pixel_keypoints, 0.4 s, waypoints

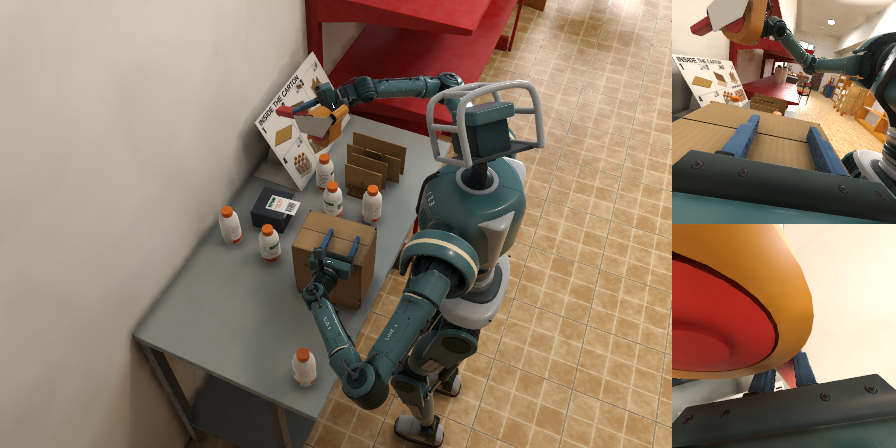R -112 -319 1777, -94 35 3, -31 -77 -56, 22. L 21 38 1674, 34 -72 60, 94 26 -22, 66. Base. Camera 2432, -1 -63 -78

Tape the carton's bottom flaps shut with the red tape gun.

R492318492454339478453330483 L491570501522527501491514502 B500500500
